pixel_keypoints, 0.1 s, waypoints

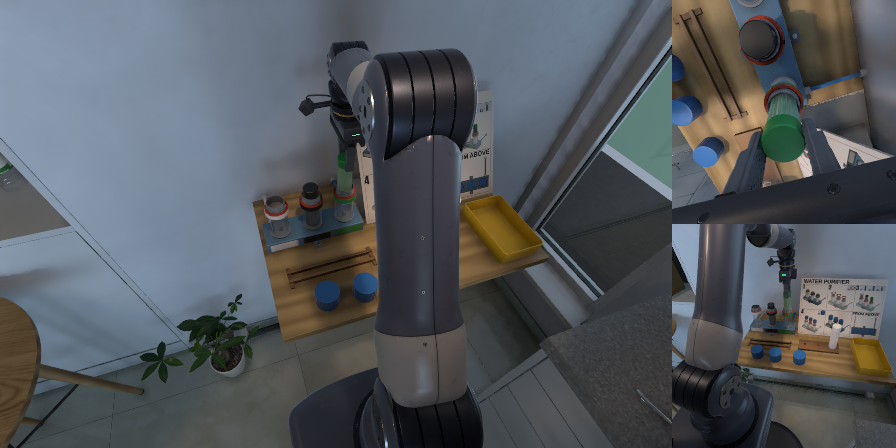R 24 -150 769, 0 65 76, -28 -73 62, 37. Base. Head -17 50. Camera 719, 0 -65 -76

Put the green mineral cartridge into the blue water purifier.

R509350526512425527505406520 B500500500 E499497
